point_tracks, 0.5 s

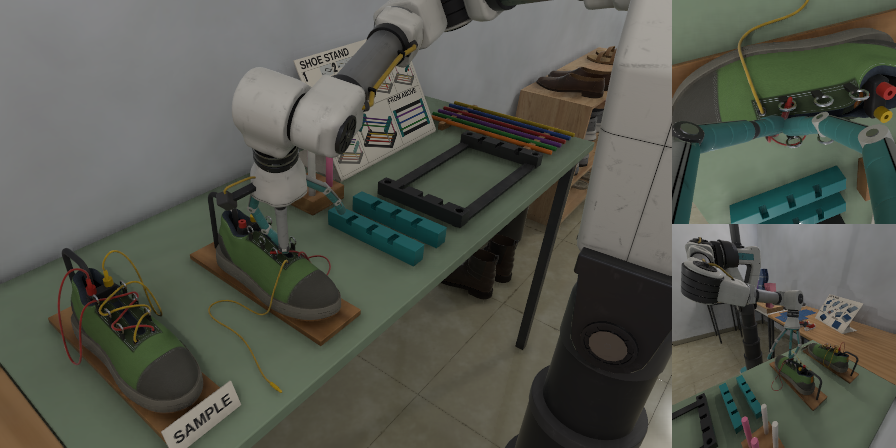R -84 33 871, -2 60 80, -11 -80 59, 69, tips 0 -5 199, 2 3 198, -99 57 192. Camera 1419, 1 -84 -54
0: (279.2, 196.5, 0.774)
1: (285.2, 266.5, 0.844)
2: (282.1, 221.4, 0.897)
3: (0.000, -0.005, 0.199)
4: (0.002, 0.003, 0.198)
5: (-0.099, 0.057, 0.192)

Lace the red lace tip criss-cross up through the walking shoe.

0: (279.4, 193.7, 0.778)
1: (282.5, 266.3, 0.841)
2: (289.6, 223.6, 0.898)
3: (0.000, -0.004, 0.198)
4: (0.003, 0.002, 0.198)
